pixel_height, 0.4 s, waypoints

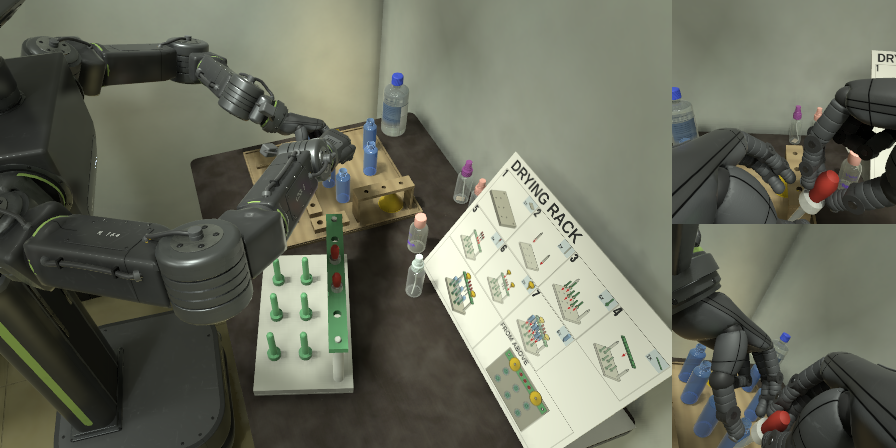R -21 682 771, -2 93 37, 50 -31 80, 7, tips 12 28 105, 20 49 106, 5 46 105, -8 35 51, -18 34 46. L -30 703 797, 41 72 -55, -81 1 -59, 30, tips 12 -18 104, 20 -61 105, 5 -61 105, -9 -34 55, -18 -34 49. Base. Camera 875, -1 75 67, 100 1 0

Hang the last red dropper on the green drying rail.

R335164213494514503493t501504499i499496499m500500500r500500500l500500500 L324158172502501501500t500500500i500500500m500500500r500500500l500501501 B500500500
